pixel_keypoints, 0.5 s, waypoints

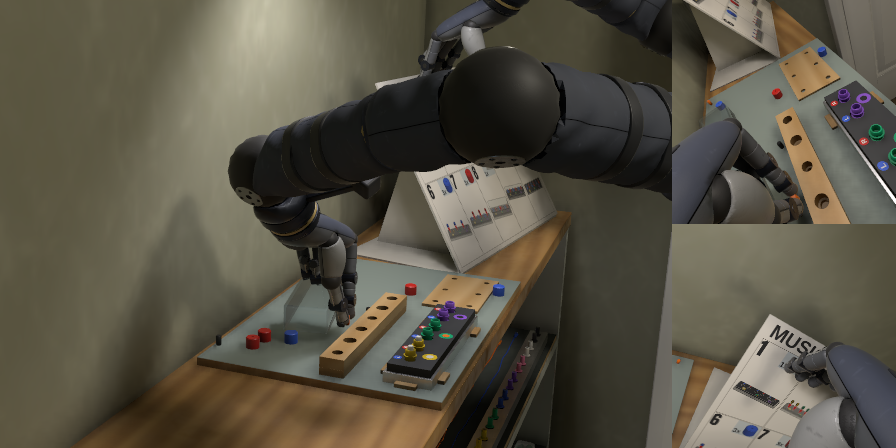R 169 -188 1407, -3 96 27, -74 -20 65, 96, tips 15 -12 123, 21 106 124, 4 106 125, -13 107 122, -28 104 102. L 11 99 1150, 18 95 24, -34 29 -89, 0, tips 14 -35 125, 17 -52 126, 6 -44 67, -10 -41 59, -22 -41 53. Camera 446, 3 -96 -27

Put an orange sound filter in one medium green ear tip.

R622173500 L510448482527603482531593482t501490497i501503498m500500500r500500500l500500500
